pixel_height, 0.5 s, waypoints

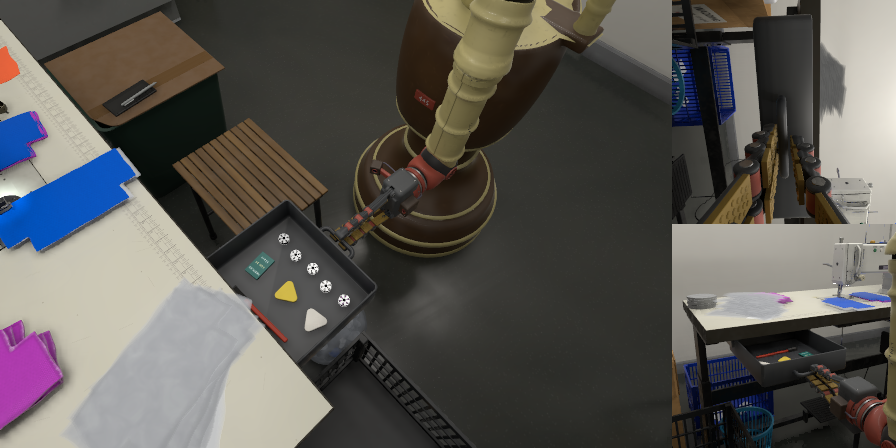R 41 695 360, -75 0 -66, 0 -100 0, 13. Camera 717, 3 87 48, 100 -4 0

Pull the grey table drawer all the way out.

R344233022500500500524
